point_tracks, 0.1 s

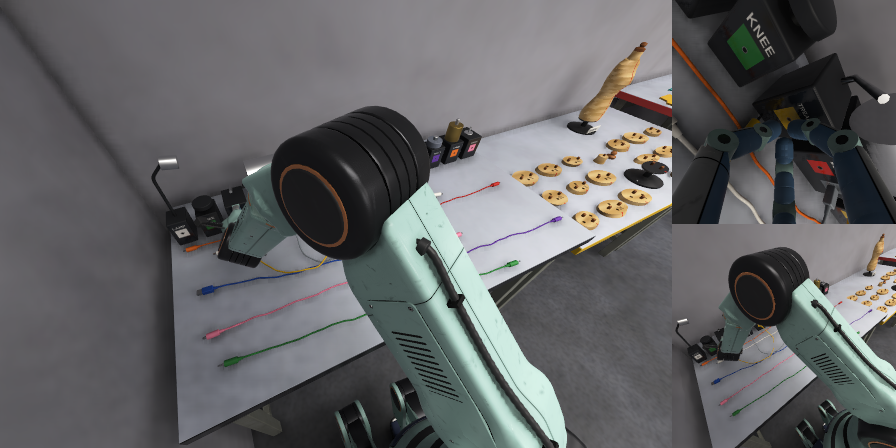R -264 -10 731, -34 -20 92, 68 -73 9, 8, tips 0 -12 147, 11 6 147, -10 6 147. Base. Camera 593, 0 -67 -75
0: (241.2, 229.1, 0.621)
1: (237.2, 223.1, 0.730)
2: (244.3, 215.8, 0.732)
3: (0.000, -0.012, 0.147)
4: (0.011, 0.006, 0.147)
5: (-0.010, 0.006, 0.147)
base: (0.000, 0.000, 0.000)

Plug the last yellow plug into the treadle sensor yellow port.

0: (240.4, 231.8, 0.620)
1: (236.1, 225.5, 0.728)
2: (243.1, 218.1, 0.731)
4: (0.011, 0.007, 0.147)
